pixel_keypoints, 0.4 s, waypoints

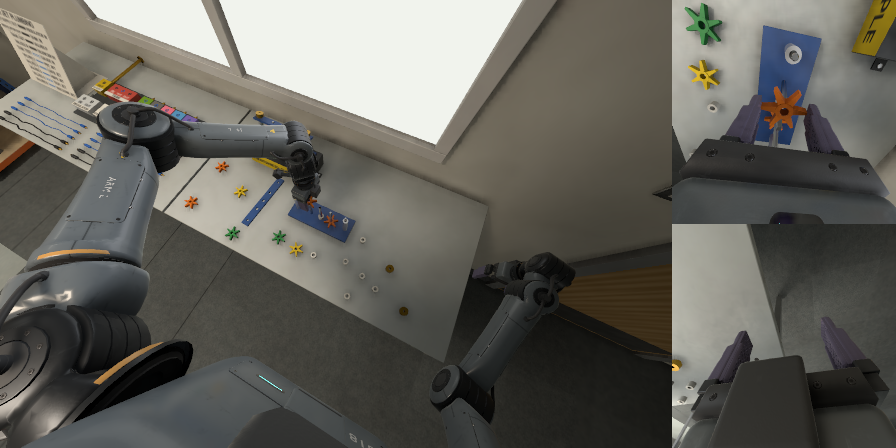R 510 187 730, 0 36 93, 89 43 -17, 94. L -96 -85 804, 0 36 93, 45 -83 32, 57. Base. Head 28 69. Camera 850, 0 -36 -93

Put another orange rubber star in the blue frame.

R682576499 L468439511477454507468476511 B500500500
